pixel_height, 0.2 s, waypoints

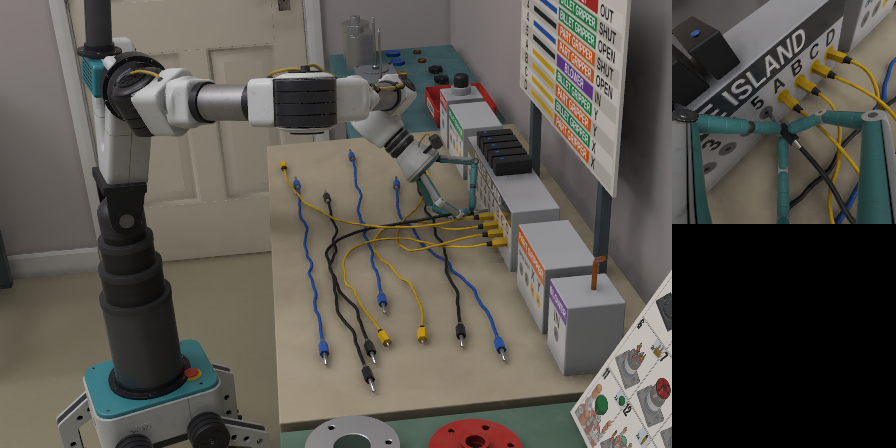R 229 845 1672, 67 66 -32, -74 57 -37, 12, tips 0 -11 167, 12 6 165, -12 5 165. Base. Camera 877, -3 45 89, 100 6 0

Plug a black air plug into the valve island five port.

R481218033501498499488t500500500i484498492m517498490 B500500500
